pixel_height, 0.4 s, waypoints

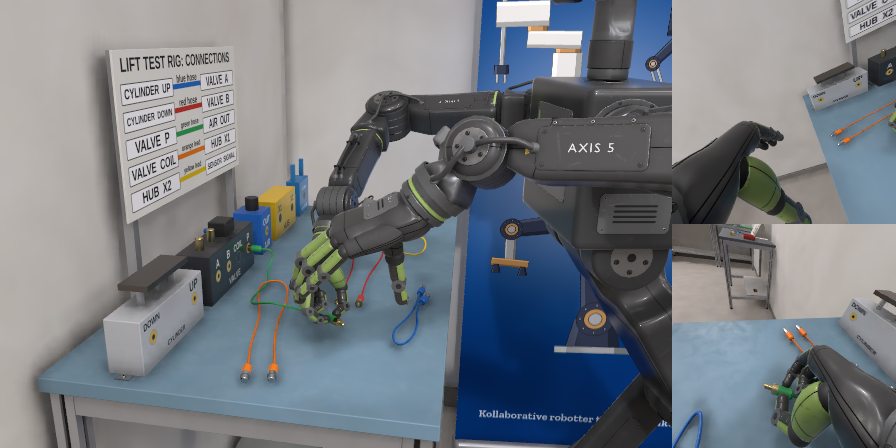R -7 459 949, 29 91 -31, -72 0 -69, 2, tips 18 34 106, 18 58 108, 6 44 67, -10 41 60, -21 41 54. L 19 283 676, -13 97 21, 99 14 -1, 96, tips 15 12 123, 21 -106 124, 4 -106 125, -13 -107 122, -28 -104 102. Base. Camera 487, 0 29 96, 100 0 0

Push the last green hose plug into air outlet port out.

R330318033501506500498t501509496i502491496m500500499r500501498l500501499 L352289204 B500500500
